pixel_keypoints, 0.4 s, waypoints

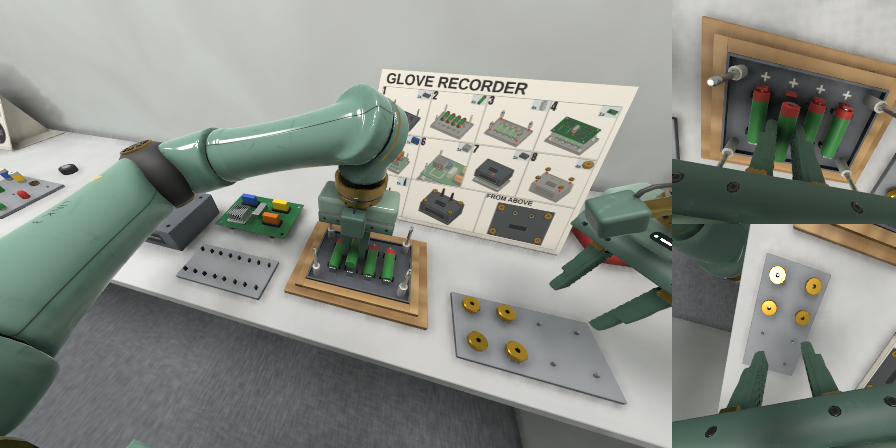R 283 86 256, 0 71 70, -25 -68 69, 38. L 33 44 399, 0 71 70, 96 19 -20, 16. Base. Camera 1184, 0 -71 -70

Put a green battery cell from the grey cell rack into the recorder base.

R862499500 L523456511526539511510534507 B500500500
